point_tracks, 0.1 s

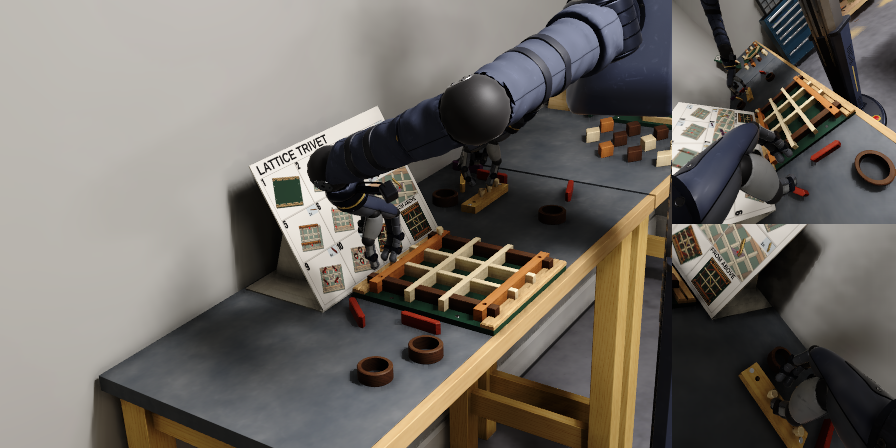R 331 -100 2238, 6 92 40, -97 -4 25, 23, tips 15 28 125, 24 66 125, 6 66 126, -10 40 66, -21 39 59. L 79 58 1692, 6 92 39, -63 34 -70, 23, tips 15 -28 124, 24 -66 126, 6 -66 126, -10 -40 66, -21 -39 59. Base. Camera 866, -6 -92 -39
0: (479.9, 128.9, 2.191)
1: (489.4, 179.5, 2.233)
2: (470.6, 178.9, 2.244)
3: (0.015, 0.028, 0.125)
4: (0.024, 0.066, 0.125)
5: (0.006, 0.066, 0.126)
6: (-0.010, 0.040, 0.066)
7: (-0.021, 0.039, 0.059)
10: (378.0, 192.1, 1.645)
11: (373.4, 261.5, 1.677)
12: (388.4, 252.3, 1.707)
13: (0.015, -0.028, 0.124)
14: (0.024, -0.066, 0.126)
15: (0.006, -0.066, 0.126)
16: (-0.010, -0.040, 0.066)
17: (-0.021, -0.039, 0.059)
base: (0.000, 0.000, 0.000)

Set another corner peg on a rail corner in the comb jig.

0: (479.9, 129.8, 2.192)
1: (489.4, 180.3, 2.234)
2: (470.6, 179.7, 2.244)
4: (0.024, 0.065, 0.125)
10: (378.0, 192.1, 1.645)
11: (373.3, 261.5, 1.677)
12: (388.4, 252.3, 1.707)
13: (0.015, -0.027, 0.124)
15: (0.006, -0.067, 0.126)
16: (-0.010, -0.041, 0.066)
17: (-0.021, -0.039, 0.058)
